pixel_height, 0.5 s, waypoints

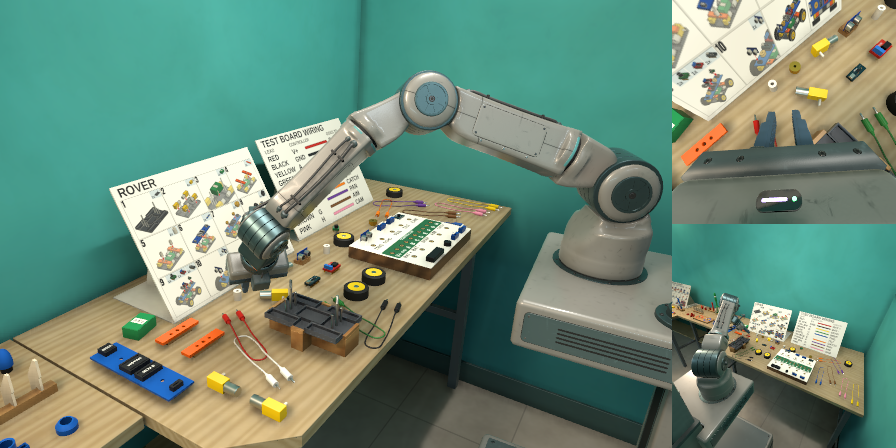R -158 530 957, -20 78 60, 94 -1 33, 23. Base. Camera 609, 1 38 93, 100 -2 0

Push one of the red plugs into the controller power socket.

R227306037505482503500
